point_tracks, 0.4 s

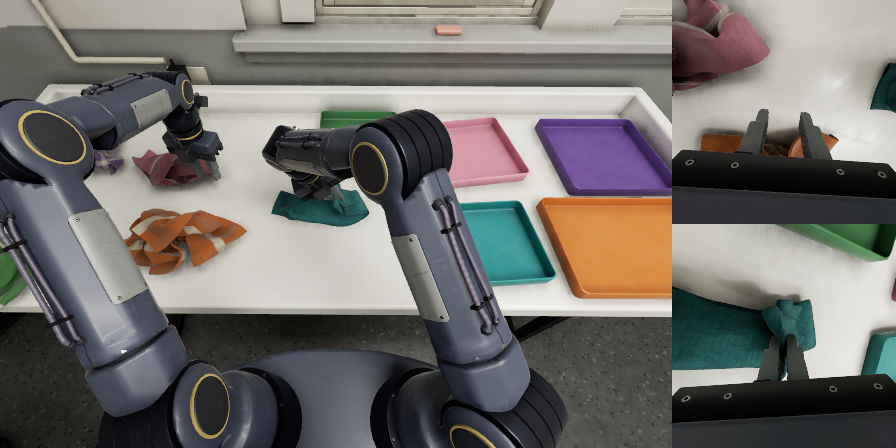R 2 -69 797, 46 34 82, 85 -44 -29, 6. L -317 -126 781, 0 56 83, 97 20 -13, 34. Base. Head 0 56. Camera 682, 0 -56 -83
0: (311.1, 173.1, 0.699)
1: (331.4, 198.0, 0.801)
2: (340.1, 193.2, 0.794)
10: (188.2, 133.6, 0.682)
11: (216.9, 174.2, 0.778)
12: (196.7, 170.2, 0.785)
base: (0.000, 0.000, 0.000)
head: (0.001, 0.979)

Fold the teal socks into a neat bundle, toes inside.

0: (298.3, 187.8, 0.722)
1: (323.7, 207.4, 0.822)
2: (331.2, 203.0, 0.813)
10: (186.9, 133.8, 0.682)
11: (215.6, 174.3, 0.778)
12: (195.5, 170.2, 0.785)
head: (0.000, 0.979)
